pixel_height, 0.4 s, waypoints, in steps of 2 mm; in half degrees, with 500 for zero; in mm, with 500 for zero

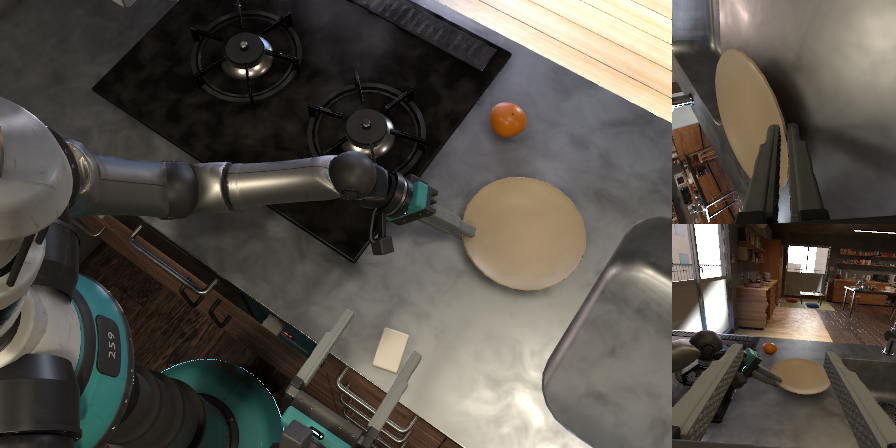R 12 800 201, 55 7 83, 83 3 -55, 80. L 156 1040 437, 76 63 -12, -63 77 10, 6. Camera 1917, -4 92 40, 100 5 0

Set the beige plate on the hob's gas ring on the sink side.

R377340558 L462227444500500500494
